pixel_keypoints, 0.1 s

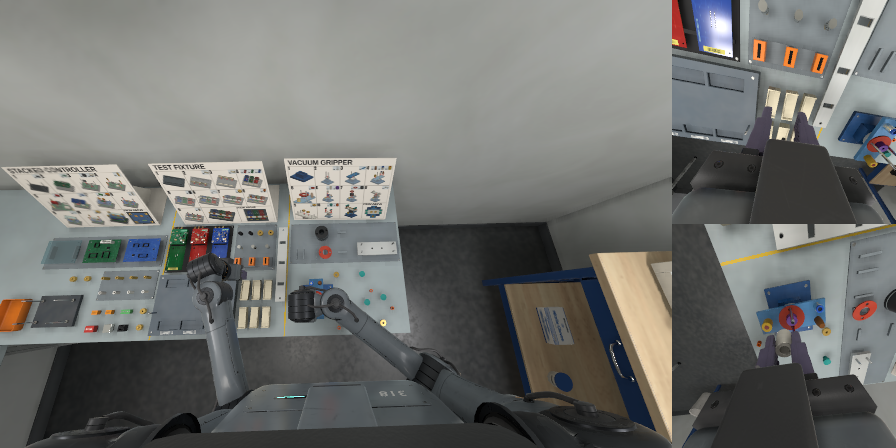R -85 269 756, -1 32 95, -3 -95 32, 22. L -352 185 805, 0 31 95, 100 -3 1, 34. Base. Camera 980, 0 -31 -95

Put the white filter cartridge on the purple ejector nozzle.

R473610527477617526477604521 L386570500409575500394576500 B500500500
